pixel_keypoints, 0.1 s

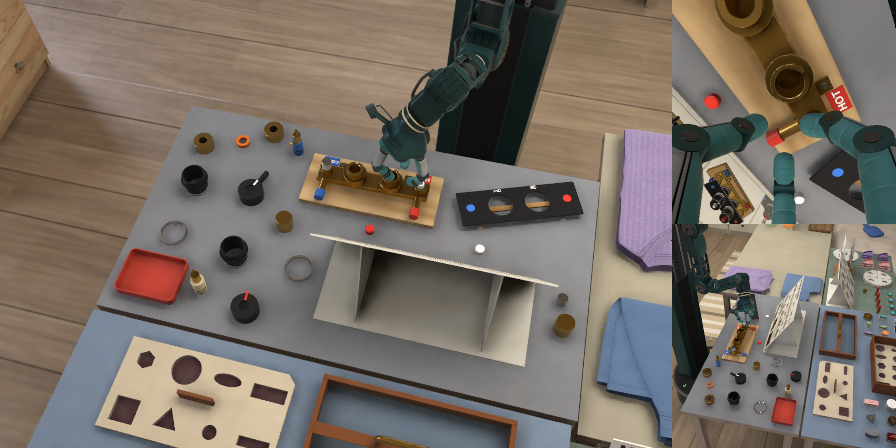R 136 -106 1482, 2 52 85, 97 -22 11, 32, tips 0 -24 152, 21 12 153, -21 12 152. Base. Camera 1321, -3 -52 -85

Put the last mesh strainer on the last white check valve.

R594383491576443490602430493t500500500i500500500m499500500
